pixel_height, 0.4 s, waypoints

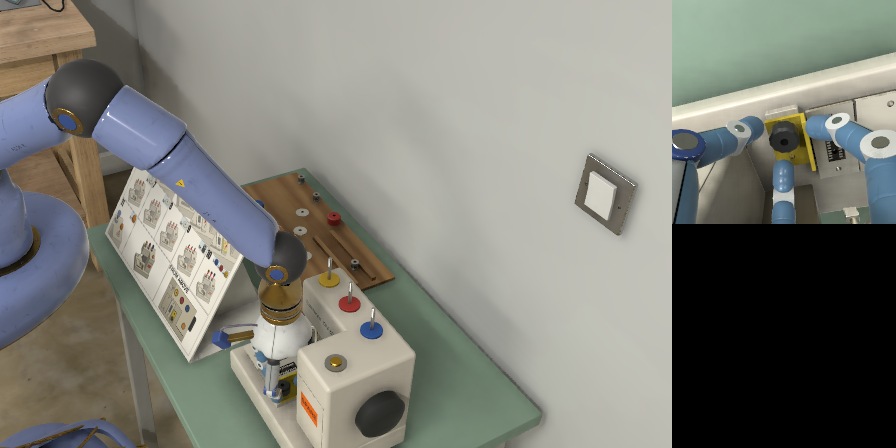R -47 947 827, 1 100 -1, 24 0 97, 38, tips 0 -26 147, 24 14 147, -23 13 147. Base. Camera 1037, 2 61 79, 100 -4 0

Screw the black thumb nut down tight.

R282383087500457501488t500506500i493496500m505497500 B500500500
